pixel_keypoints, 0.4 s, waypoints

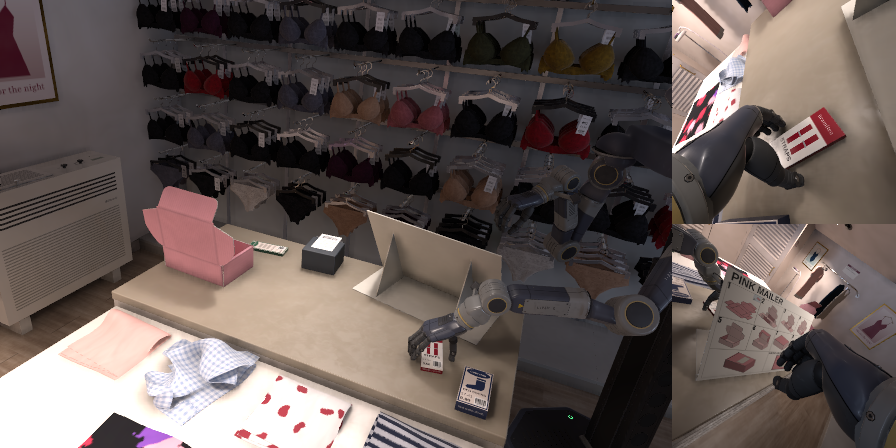R 530 16 1463, -39 87 30, -88 -26 -40, 15, tips 15 32 125, 21 62 125, 4 62 126, -12 63 122, -28 65 109. L 253 338 1237, -7 91 42, 98 14 -15, 83, tips 15 2 125, 21 -95 126, 4 -96 126, -13 -96 122, -28 -97 106. Base. Camera 820, 7 -91 -41

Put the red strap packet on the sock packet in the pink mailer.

R689455500672507499666505501t500500500i500500500m500500500r500500500l500500500 L602635500613696501577687499t500495500i500506500m500507500r500506500l500504502 B500500500
